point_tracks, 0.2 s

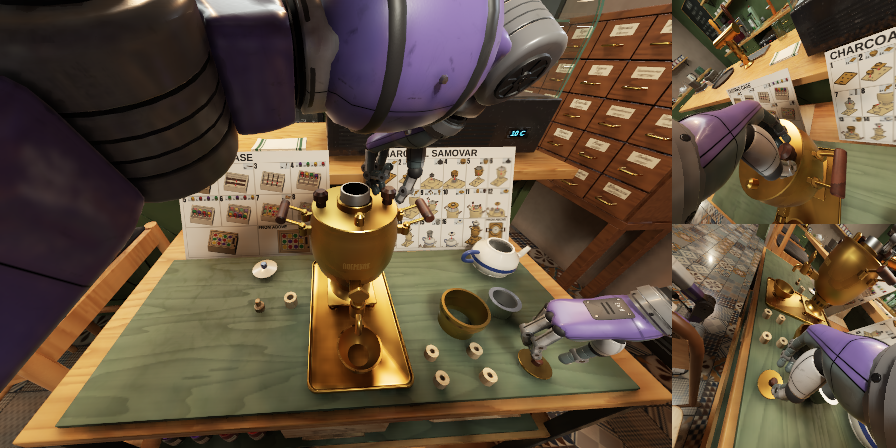R 370 222 385, 0 80 60, -94 -20 26, 28, tips 15 26 124, 23 68 125, 6 68 126, -10 40 66. L 94 -58 393, 0 80 61, 66 46 -60, 30, tips 15 -24 124, 24 -69 126, 6 -69 125, -10 -40 66. Base. Head -8 37. Camera 478, 0 -80 -60
0: (599.8, 313.1, 0.313)
1: (567.1, 357.1, 0.378)
2: (533.9, 347.4, 0.391)
3: (0.015, 0.026, 0.124)
4: (0.023, 0.068, 0.125)
5: (0.006, 0.068, 0.126)
6: (-0.010, 0.040, 0.066)
10: (400.7, 115.6, 0.321)
11: (400.3, 195.3, 0.378)
12: (377.5, 184.8, 0.408)
13: (0.015, -0.024, 0.124)
14: (0.024, -0.069, 0.126)
15: (0.006, -0.069, 0.125)
16: (-0.010, -0.040, 0.066)
base: (0.000, 0.000, 0.000)
head: (-0.139, 0.647)

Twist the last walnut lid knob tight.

0: (600.0, 313.1, 0.313)
1: (567.2, 357.1, 0.379)
2: (534.0, 347.4, 0.391)
4: (0.023, 0.068, 0.126)
10: (401.4, 115.5, 0.320)
11: (401.0, 195.4, 0.378)
12: (378.0, 184.9, 0.408)
14: (0.023, -0.069, 0.126)
